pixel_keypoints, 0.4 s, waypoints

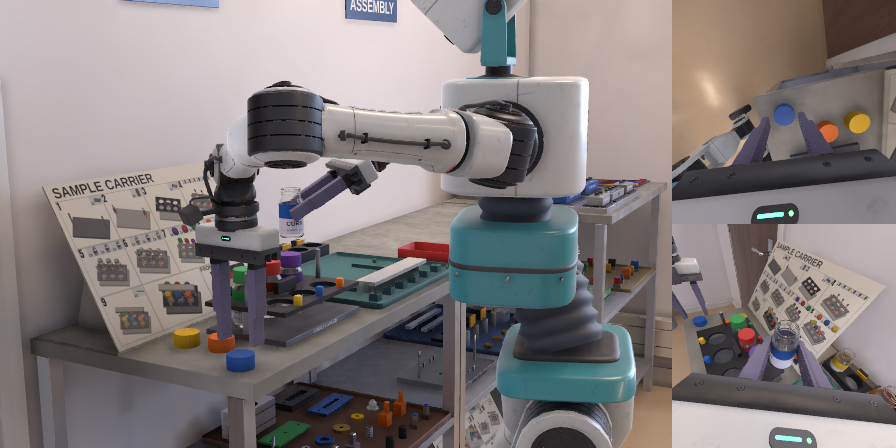R -83 -25 1689, -80 56 -22, -36 -15 92, 46. L -145 167 1342, 2 98 17, -82 -8 57, 53. Base. Camera 446, -2 -99 -17

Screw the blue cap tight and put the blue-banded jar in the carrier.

R497433468458491460443486453 L401549500386659500423670500 B500500500
